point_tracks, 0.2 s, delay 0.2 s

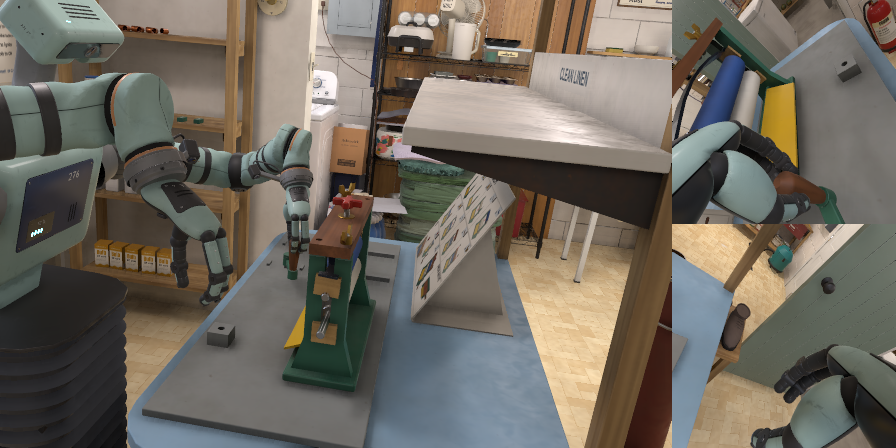R -150 67 630, -8 95 31, 77 25 -58, 37, tips 13 15 104, 18 64 105, 4 64 105. L -81 42 1128, -8 95 32, -33 -32 88, 15, tips 13 -25 104, 18 -53 105, 3 -52 105. Base. Camera 504, 8 -95 -30
0: (197.1, 176.8, 0.593)
1: (180.1, 276.6, 0.646)
2: (213.3, 293.0, 0.613)
3: (0.013, 0.015, 0.104)
4: (0.018, 0.064, 0.105)
5: (0.004, 0.064, 0.105)
10: (297.0, 184.9, 1.090)
11: (290.8, 241.5, 1.143)
12: (295.7, 247.9, 1.112)
13: (0.013, -0.025, 0.104)
14: (0.018, -0.053, 0.105)
15: (0.003, -0.052, 0.105)
base: (0.000, 0.000, 0.000)

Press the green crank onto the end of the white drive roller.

0: (196.6, 176.7, 0.593)
1: (179.9, 276.5, 0.646)
2: (213.1, 292.9, 0.613)
3: (0.012, 0.015, 0.105)
5: (0.004, 0.065, 0.105)
10: (293.3, 206.7, 1.070)
11: (287.8, 265.1, 1.116)
12: (291.3, 269.2, 1.098)
13: (0.014, -0.045, 0.097)
14: (0.017, -0.042, 0.102)
15: (0.004, -0.044, 0.101)
